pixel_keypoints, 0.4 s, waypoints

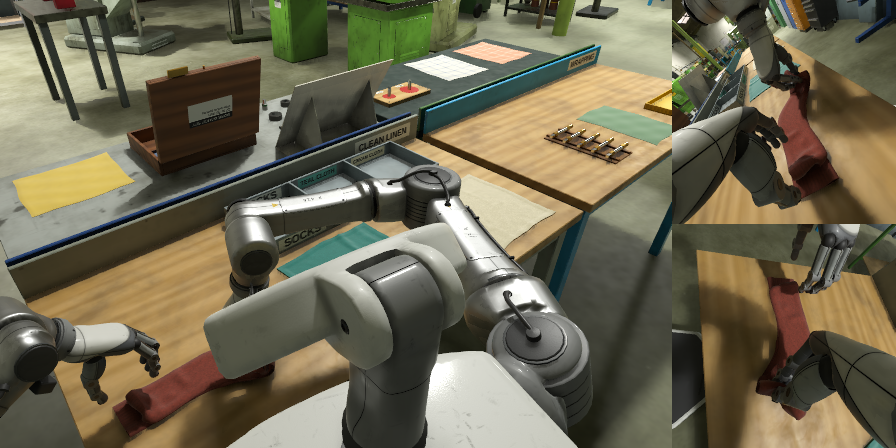R -136 236 874, 46 75 48, -88 33 34, 3, tips 16 36 136, 25 54 136, 6 56 136, -11 52 131. L -356 271 813, 2 82 58, -71 42 -57, 69, tips 12 -8 134, 25 -93 135, 7 -94 136, -11 -94 132. Base. Camera 755, -1 -82 -58

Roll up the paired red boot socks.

R377629507425686501419691499t503522493i498490496m500495497r500500500 L272663500269757502315713498t500500500i500500501m500500500r500501500 B500500500
